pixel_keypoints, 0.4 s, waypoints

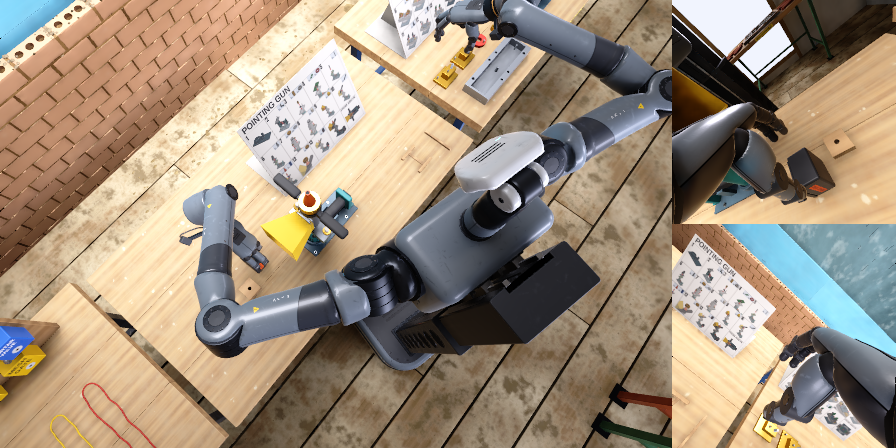R 313 -484 1096, 0 29 96, -83 -53 17, 66, tips 17 6 124, 27 88 125, 6 89 124, -13 40 67. L -255 87 1183, 0 30 96, -82 -55 17, 76, tips 16 0 124, 28 -92 125, 6 -93 125, -13 -40 66. Base. Camera 1302, 0 -29 -96

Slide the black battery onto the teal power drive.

R630173500631239500601215501t500500500i500500500m500500500r500500500 L407534555405536549426562551t500500500i500500500m500500500r500500499 B500500500
